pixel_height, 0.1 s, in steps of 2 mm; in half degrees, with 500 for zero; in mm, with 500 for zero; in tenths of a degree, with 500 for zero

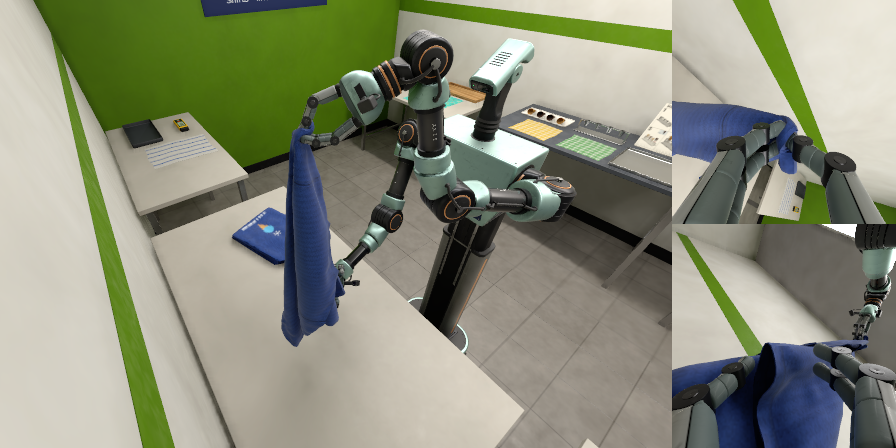R 0 732 545, 6 -73 -68, 6 -68 73, 63, tips 0 -41 146, 12 40 147, -12 40 146. L -54 249 533, -86 50 -12, -51 -84 19, 0, tips 0 7 146, 12 -6 148, -12 -6 148. Base. Camera 1895, 0 67 75, 100 0 0

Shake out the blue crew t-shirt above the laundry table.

R336286582500499501501t500499500i500500500m500500501 L306133821500500500500t500467479i500526486m500526485 B500500500
